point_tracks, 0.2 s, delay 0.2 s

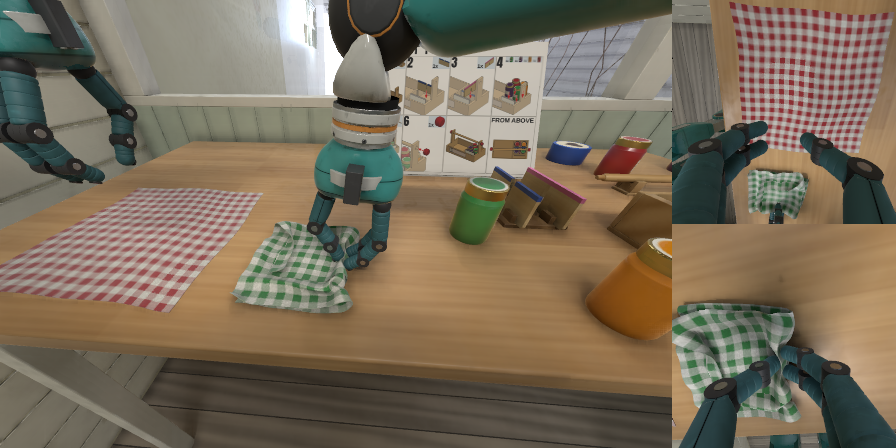R 15 38 297, -7 80 59, 98 17 -12, 0, tips 0 -12 146, 12 4 147, -12 5 147. L -267 -73 257, 0 82 57, 10 -57 82, 35, tips 0 26 145, 12 -26 147, -12 -25 146. Base. Head 5 35. Camera 220, 0 -82 -57
0: (357.7, 165.3, 0.226)
1: (338.8, 250.5, 0.298)
2: (353.6, 253.3, 0.296)
3: (0.000, -0.012, 0.146)
4: (0.012, 0.004, 0.147)
5: (-0.012, 0.005, 0.147)
10: (17.1, 19.2, 0.188)
11: (122.7, 152.2, 0.279)
12: (77.1, 168.4, 0.234)
13: (0.000, 0.026, 0.145)
14: (0.012, -0.026, 0.147)
15: (-0.012, -0.025, 0.146)
base: (0.000, 0.000, 0.000)
head: (0.089, 0.612)

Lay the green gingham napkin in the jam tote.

0: (355.1, 149.4, 0.217)
1: (336.2, 241.6, 0.288)
2: (351.6, 244.3, 0.286)
3: (0.000, 0.001, 0.140)
4: (0.012, -0.006, 0.143)
5: (-0.012, -0.004, 0.142)
10: (17.7, 19.6, 0.188)
11: (123.1, 152.3, 0.280)
12: (77.3, 168.6, 0.234)
13: (0.000, 0.027, 0.145)
14: (0.012, -0.025, 0.146)
15: (-0.012, -0.025, 0.147)
